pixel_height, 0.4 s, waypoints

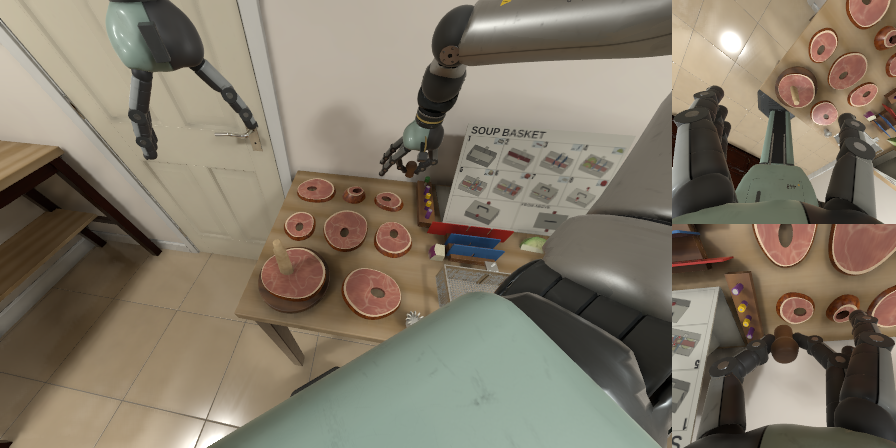R 210 383 520, 2 99 15, -99 0 17, 15, tips 0 -17 144, 23 79 145, 0 16 146, -23 79 145. L -211 175 337, 0 100 0, 89 0 45, 126, tips 0 76 145, 23 -74 147, 0 -74 147, -23 -74 147. Base. Camera 570, 0 77 64, 100 0 0

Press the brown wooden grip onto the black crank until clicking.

R412174186499500500485t500525487i500500500m500462477r500499500 L200129394500500500500 B500500500
